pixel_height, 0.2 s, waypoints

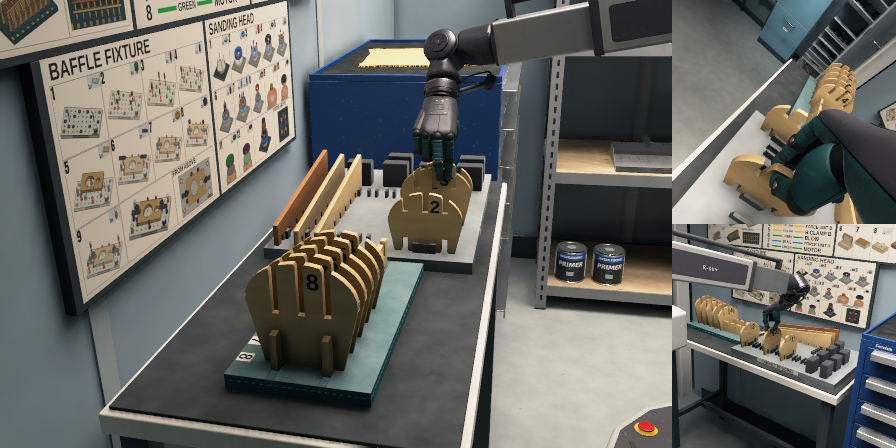R 185 390 1255, 0 100 0, -26 0 -97, 4, tips 15 39 121, 23 58 122, 7 58 122, -8 31 75, -18 32 67. Base. Camera 518, -1 36 93, 100 4 0

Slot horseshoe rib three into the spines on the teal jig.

R443167136500500500496t503518493i498490497m499491496r500499496l502500496 B500500500
